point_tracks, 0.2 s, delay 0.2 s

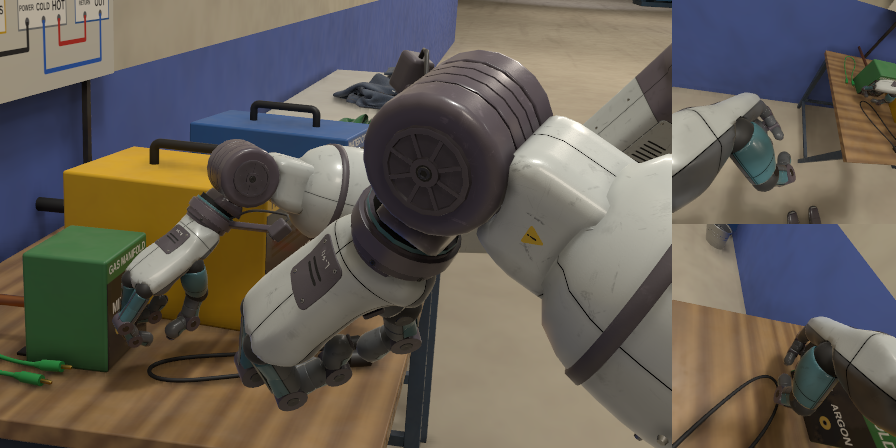R -239 155 1287, -17 89 42, -77 14 -62, 8, tips 24 38 133, 26 78 135, 8 54 93. L 7 107 711, 24 57 79, 93 -37 -2, 13, tips 24 -35 133, 26 -82 135, 9 -55 93. Base. Camera 1382, 5 -96 -27
0: (165.1, 260.2, 1.237)
1: (165.4, 336.8, 1.296)
2: (146.9, 341.2, 1.279)
3: (0.024, 0.038, 0.133)
4: (0.026, 0.078, 0.135)
5: (0.008, 0.054, 0.093)
10: (300.6, 284.5, 0.616)
11: (365.6, 360.3, 0.710)
12: (323.9, 376.5, 0.711)
13: (0.024, -0.035, 0.133)
14: (0.026, -0.082, 0.135)
15: (0.009, -0.055, 0.093)
base: (0.000, 0.000, 0.000)

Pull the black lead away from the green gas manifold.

0: (166.3, 282.0, 1.244)
1: (166.8, 357.3, 1.303)
2: (148.2, 361.6, 1.286)
4: (0.026, 0.078, 0.136)
10: (300.5, 284.5, 0.616)
11: (365.8, 360.2, 0.710)
12: (323.6, 376.6, 0.711)
14: (0.026, -0.082, 0.136)
